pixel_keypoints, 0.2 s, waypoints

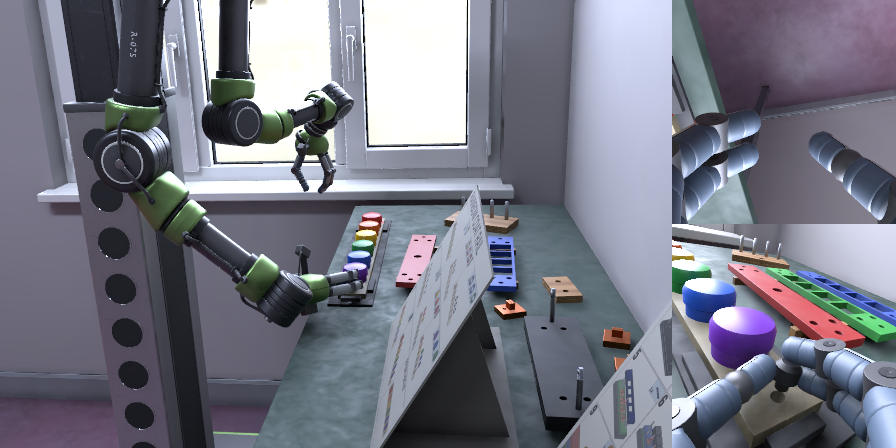R 28 111 1386, 73 -12 68, 67 -13 -74, 7, tips 0 -13 145, 12 7 145, -12 15 147. L -58 -100 1836, 5 95 30, -92 -7 38, 30, tips 0 24 145, 12 -23 147, -12 -23 146. Base. Camera 557, -5 -95 -29

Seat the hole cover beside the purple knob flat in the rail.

R468601501509586499516584503t500506497i500500500m500489496 Lt500500500i500500499m500500500 B500500500
